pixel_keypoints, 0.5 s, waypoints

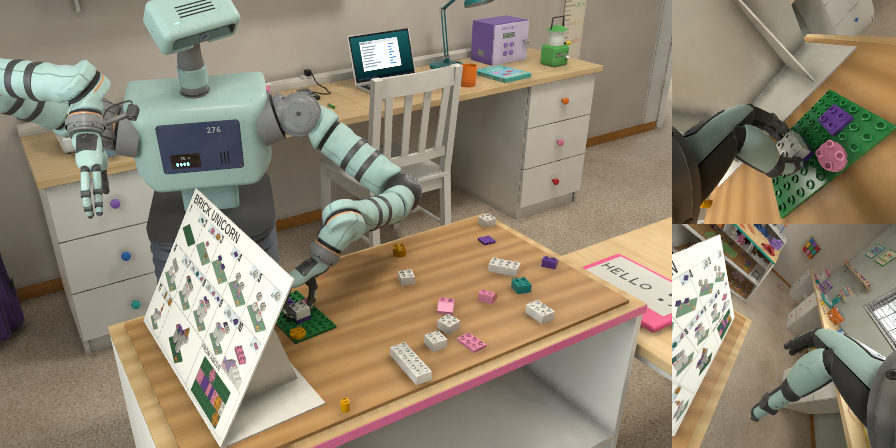R -408 -43 1159, 4 91 42, 14 41 -90, 81, tips 13 -10 103, 18 89 104, 3 89 105. L -75 172 1355, -1 90 43, 85 -22 48, 28, tips 13 -18 104, 20 -58 105, 6 -58 105. Base. Camera 797, -4 -89 -45

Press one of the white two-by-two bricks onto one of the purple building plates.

R253363500t500500500 L461553504470627501456633507t503472491i499514496m499513495 B501500500
